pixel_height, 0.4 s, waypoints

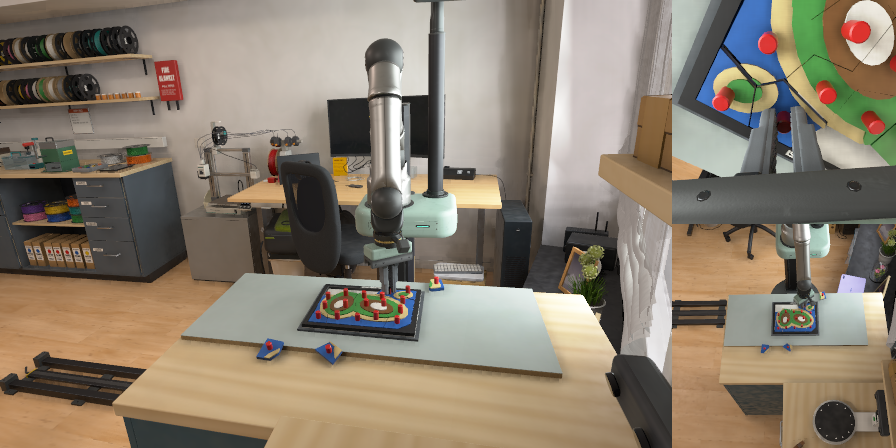R 102 500 980, 0 100 0, -92 0 -38, 11. Base. Camera 544, -2 31 95, 100 6 0

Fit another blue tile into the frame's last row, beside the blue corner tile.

R388287044500500500514 B500500500
